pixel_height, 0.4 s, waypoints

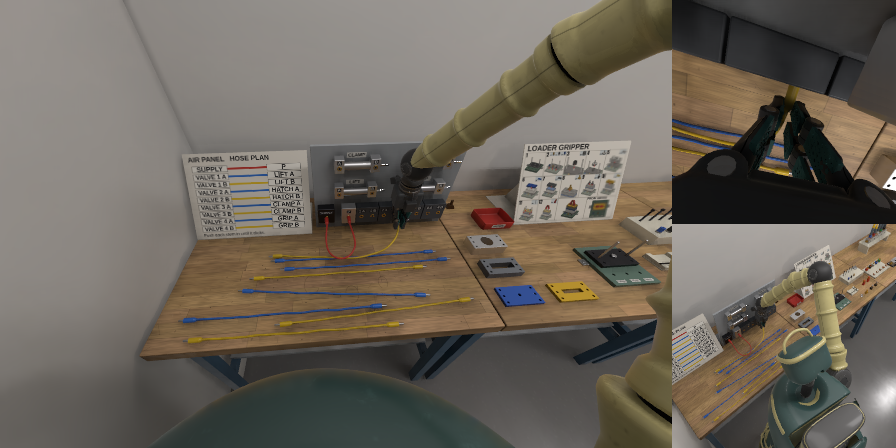R 217 525 578, -1 99 11, 100 0 7, 12. Head 6 43. Camera 610, 0 68 73, 100 0 0

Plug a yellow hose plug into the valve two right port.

R397220085499500500512 E499500
